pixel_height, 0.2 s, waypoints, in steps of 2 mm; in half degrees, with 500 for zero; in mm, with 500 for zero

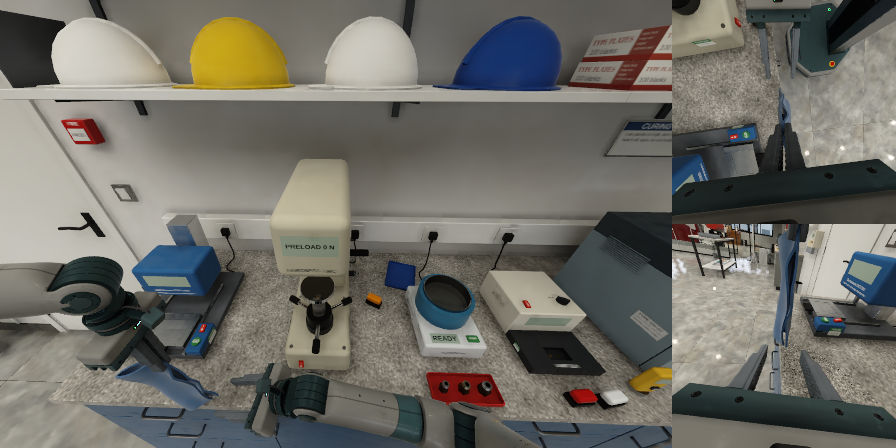R -275 698 226, -87 48 15, 16 0 99, 60. L -388 535 236, -1 100 0, -3 0 -100, 5. Camera 1658, 0 56 83, 100 0 0

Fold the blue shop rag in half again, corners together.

R228396480 L159362561500500500495
